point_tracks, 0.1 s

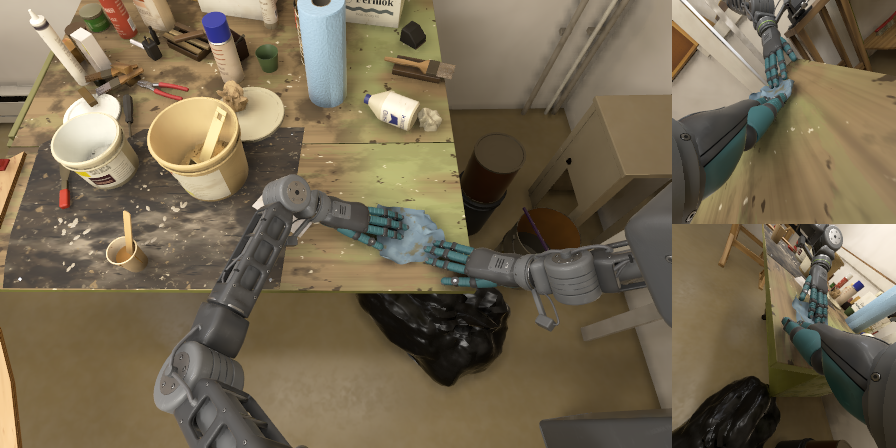R 288 121 845, 1 35 94, -89 -42 17, 36, tips 55 104 74, 26 149 90, 3 160 92, -18 148 94. L 50 26 907, 23 35 91, -97 2 23, 31, tips 56 -104 74, 27 -144 96, 5 -155 100, -17 -145 97. Base. Camera 1587, -4 -46 -89
0: (490.9, 266.0, 0.732)
1: (483.2, 285.7, 0.840)
2: (458.4, 274.0, 0.849)
3: (0.055, 0.104, 0.074)
4: (0.026, 0.149, 0.090)
5: (0.003, 0.160, 0.092)
6: (-0.018, 0.148, 0.094)
10: (346.5, 215.0, 0.798)
11: (346.2, 234.8, 0.913)
12: (368.0, 234.4, 0.901)
13: (0.056, -0.104, 0.074)
14: (0.027, -0.144, 0.096)
15: (0.005, -0.155, 0.100)
16: (-0.017, -0.145, 0.097)
base: (0.000, 0.000, 0.000)

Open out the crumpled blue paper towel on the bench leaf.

0: (487.7, 269.6, 0.742)
1: (480.9, 289.1, 0.848)
2: (463.3, 281.2, 0.857)
3: (0.055, 0.104, 0.075)
4: (0.028, 0.137, 0.104)
5: (0.006, 0.142, 0.113)
6: (-0.017, 0.140, 0.103)
10: (348.4, 221.6, 0.813)
11: (345.2, 240.8, 0.926)
12: (360.4, 241.1, 0.921)
14: (0.026, -0.123, 0.114)
15: (0.004, -0.124, 0.124)
